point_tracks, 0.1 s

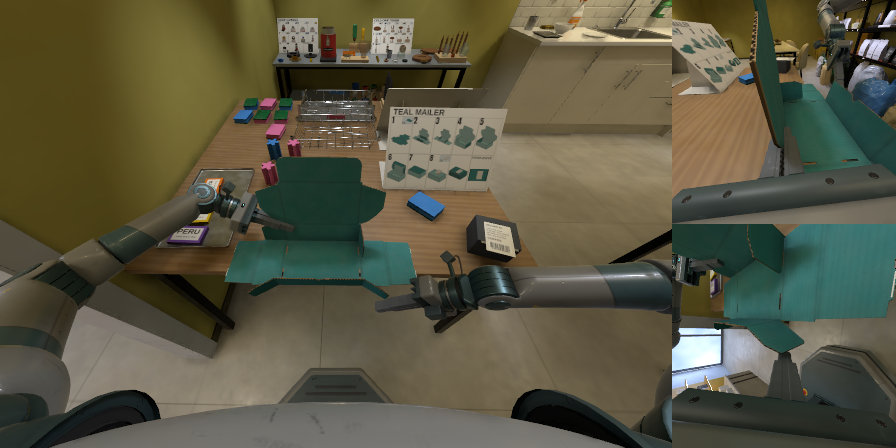R 118 218 592, -73 36 57, 67 54 52, 0. L -144 8 712, 91 31 29, -1 70 -71, 3. Base. Head 0 50. Camera 1400, 0 -64 -77
0: (423.5, 298.0, 0.523)
1: (377.7, 304.3, 0.586)
2: (382.0, 307.0, 0.597)
10: (251.4, 213.5, 0.677)
11: (289.2, 228.2, 0.704)
12: (290.3, 223.1, 0.720)
base: (0.000, 0.000, 0.000)
head: (-0.001, 0.873)

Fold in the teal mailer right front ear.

0: (423.9, 286.9, 0.536)
1: (379.0, 294.8, 0.599)
2: (383.2, 297.5, 0.609)
10: (251.3, 213.6, 0.677)
11: (289.1, 228.1, 0.704)
12: (290.2, 223.3, 0.720)
